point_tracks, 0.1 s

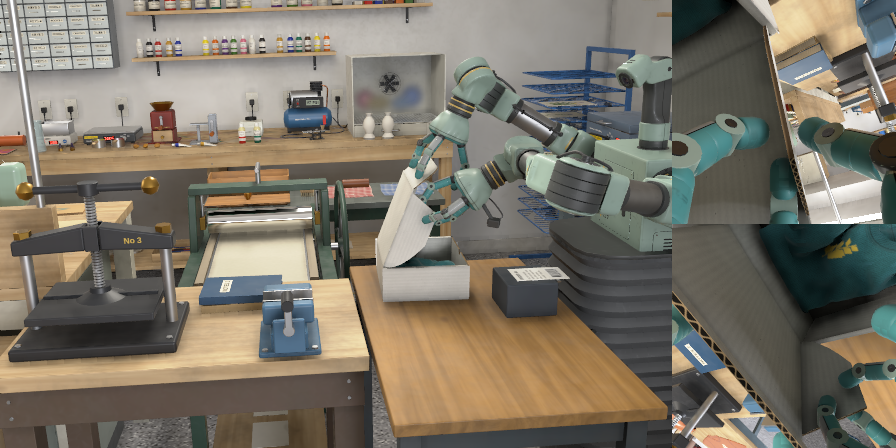R 217 -117 1694, -40 89 24, 47 42 -78, 115, tips 0 -65 147, 56 33 147, -56 33 147. L 201 -20 1610, -82 52 23, -3 37 -93, 21, tips 0 19 147, 16 -9 146, -15 -9 146. Base. Camera 622, -3 -96 -27
0: (451.2, 124.8, 1.665)
1: (412.7, 162.0, 1.746)
2: (445.6, 183.5, 1.641)
3: (0.000, -0.065, 0.147)
4: (0.056, 0.033, 0.147)
5: (-0.056, 0.033, 0.147)
10: (473.8, 185.3, 1.582)
11: (427.3, 217.6, 1.591)
12: (425.7, 210.8, 1.629)
13: (0.000, 0.019, 0.147)
14: (0.016, -0.009, 0.146)
15: (-0.015, -0.009, 0.146)
base: (0.000, 0.000, 0.000)

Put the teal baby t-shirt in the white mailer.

0: (450.7, 126.0, 1.665)
1: (412.6, 163.3, 1.746)
2: (444.9, 184.4, 1.643)
5: (-0.053, 0.032, 0.148)
10: (480.3, 182.3, 1.573)
11: (433.6, 214.8, 1.582)
12: (431.7, 208.1, 1.620)
14: (0.016, -0.010, 0.146)
15: (-0.016, -0.006, 0.146)
